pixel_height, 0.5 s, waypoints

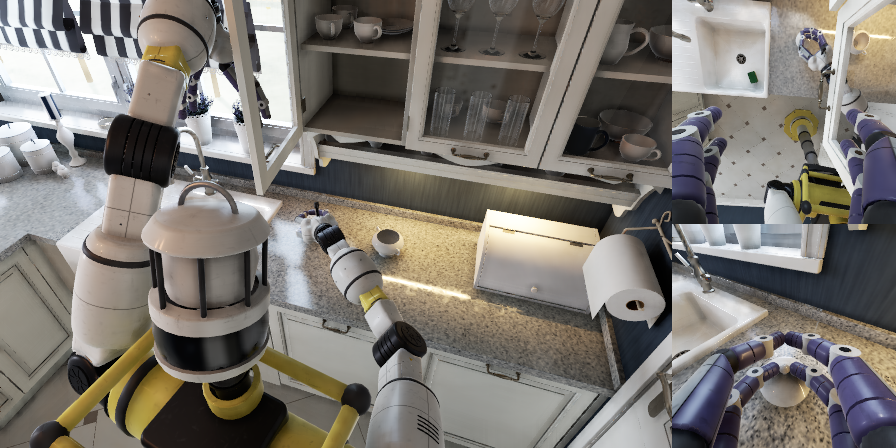R -130 1112 1352, -30 42 85, 94 0 33, 0, tips 29 -9 234, 29 13 235, -29 22 235, -29 -20 235. L -329 484 1079, 0 100 0, 97 0 -26, 202, tips 29 117 235, 29 -117 234, -29 -117 234, -29 117 234. Camera 1206, -1 64 77, 100 1 0

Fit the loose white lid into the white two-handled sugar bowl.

R325209166500500500500t500503499i500498499m500496499r500504499 L223111723500500500500
